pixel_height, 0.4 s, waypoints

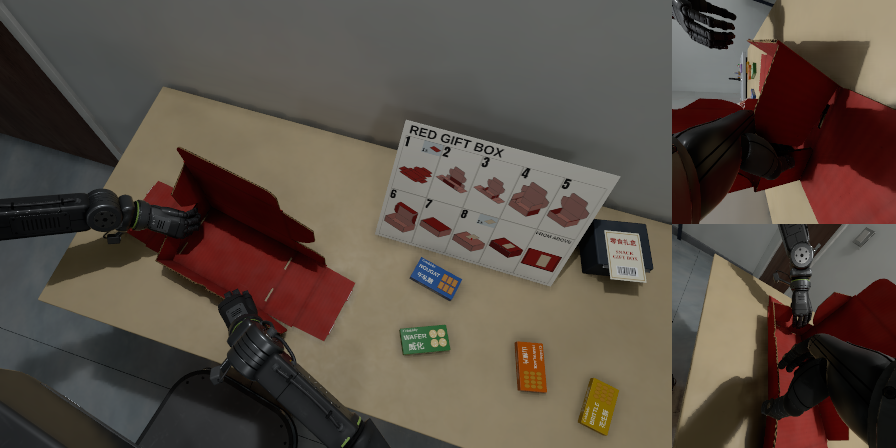R -197 918 182, -3 100 6, -54 -6 84, 46, tips 13 7 105, 18 63 105, 3 69 106, -10 68 102, -24 68 92. L -339 988 425, 31 78 54, -86 -1 51, 0, tips 11 -33 104, 18 -43 105, 4 -43 105, -10 -43 102, -24 -42 92. Base. Camera 1027, 0 92 39, 100 0 0

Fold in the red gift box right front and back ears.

R247345064501521500489t500504500i500491500m500491500r500492500l500495500 L192222033499500500501t506471484i498515492m500508496r501505498l502502499 B500500500
